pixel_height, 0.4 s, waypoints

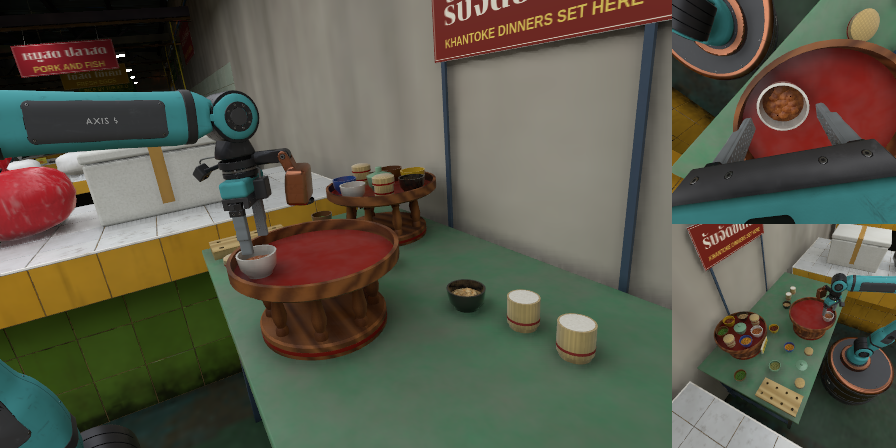R -187 243 710, 1 100 0, 11 0 99, 86. Base. Camera 465, -4 31 95, 99 13 0

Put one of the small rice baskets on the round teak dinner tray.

R303224238500499500489 B500500500
